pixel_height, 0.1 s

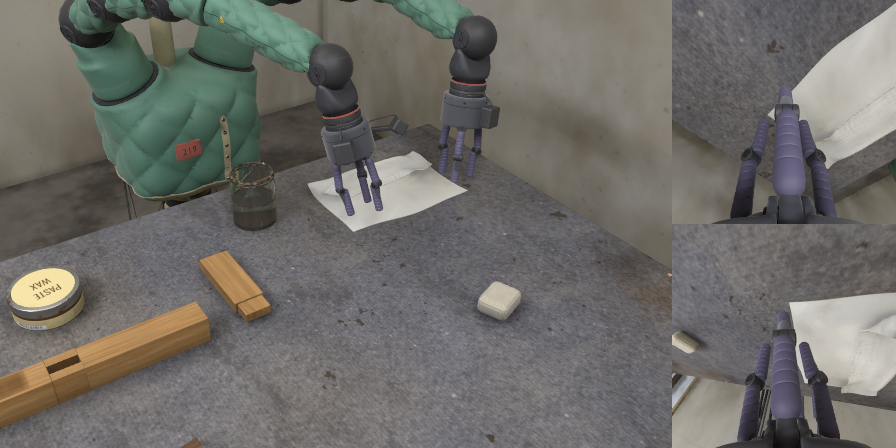R 48 695 1064, 25 95 -17, -75 30 58, 45. L 222 696 1173, -7 98 -20, -95 -13 -29, 45. Camera 749, 0 57 82, 100 0 0

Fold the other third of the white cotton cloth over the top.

R364201056499501499500 L455170054499503499500
